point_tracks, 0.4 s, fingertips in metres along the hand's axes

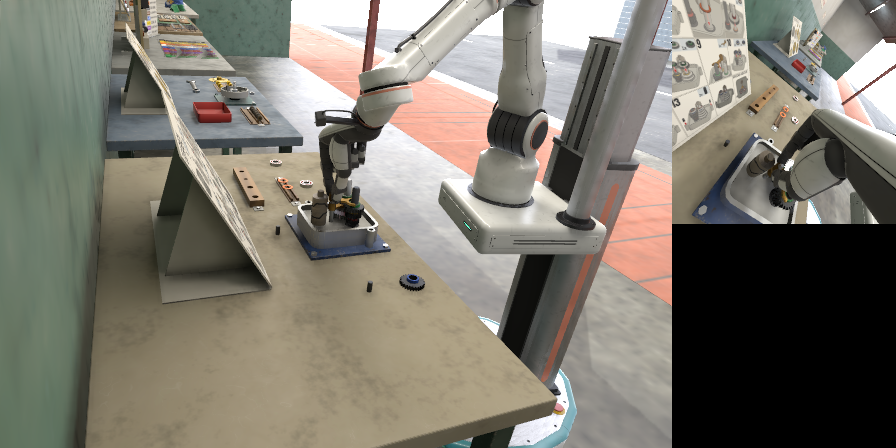R -5 -72 1091, -8 87 48, -38 -47 80, 2, tips 22 49 176, 23 81 178, 10 64 89, -15 61 79, -31 59 73. Base. Camera 534, 9 -89 -45
0: (337.4, 137.2, 1.033)
1: (334.7, 192.2, 1.082)
2: (330.9, 187.9, 1.100)
3 thumb: (0.022, 0.049, 0.176)
4 index: (0.023, 0.081, 0.178)
5 middle: (0.010, 0.064, 0.089)
6 ring: (-0.015, 0.061, 0.079)
7 little: (-0.031, 0.059, 0.073)
base: (0.000, 0.000, 0.000)

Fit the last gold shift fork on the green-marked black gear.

0: (337.3, 137.5, 1.033)
1: (334.3, 192.2, 1.083)
2: (331.2, 188.3, 1.099)
3 thumb: (0.025, 0.073, 0.168)
4 index: (0.027, 0.058, 0.168)
6 ring: (-0.014, 0.060, 0.079)
7 little: (-0.030, 0.059, 0.073)
